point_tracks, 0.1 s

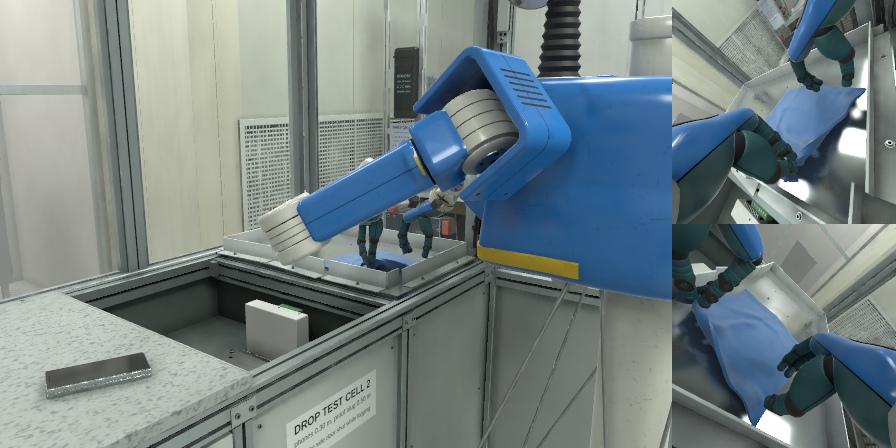R 199 66 1454, -1 97 24, -70 -18 70, 40, tips 15 19 125, 21 74 126, 4 74 126. L 81 75 1357, 1 98 21, 18 21 -96, 0, tips 13 -34 124, 21 -47 125, 3 -46 124. Base. Camera 418, -1 -98 -21
0: (416.8, 202.3, 1.426)
1: (424.3, 251.9, 1.433)
2: (405.3, 246.9, 1.475)
3: (0.015, 0.019, 0.125)
4: (0.021, 0.074, 0.126)
5: (0.004, 0.074, 0.126)
10: (369.6, 204.3, 1.331)
11: (370.6, 256.1, 1.347)
12: (368.6, 253.9, 1.367)
13: (0.013, -0.034, 0.124)
14: (0.021, -0.047, 0.125)
15: (0.003, -0.046, 0.124)
base: (0.000, 0.000, 0.000)

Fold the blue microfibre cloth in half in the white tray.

0: (416.0, 208.5, 1.426)
1: (423.5, 258.1, 1.433)
2: (404.5, 253.0, 1.475)
10: (369.5, 204.3, 1.331)
11: (370.5, 256.1, 1.347)
12: (368.5, 253.8, 1.367)
13: (0.019, -0.069, 0.108)
14: (0.018, -0.025, 0.113)
15: (0.006, -0.036, 0.118)
